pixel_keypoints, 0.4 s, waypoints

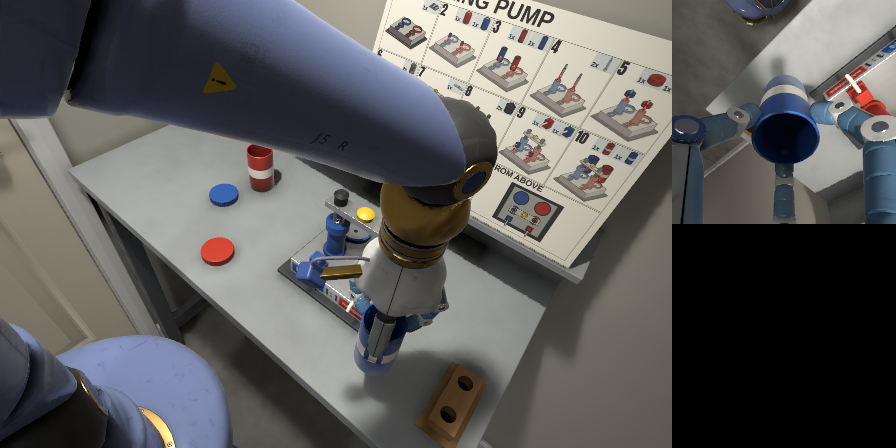R 56 120 459, -7 68 73, 36 -66 66, 47, tips 0 -30 146, 28 16 146, -28 16 146. Base. Camera 589, 8 -68 -73

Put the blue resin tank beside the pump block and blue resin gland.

R575473434540610460564565434t500515494i479489491m519487491
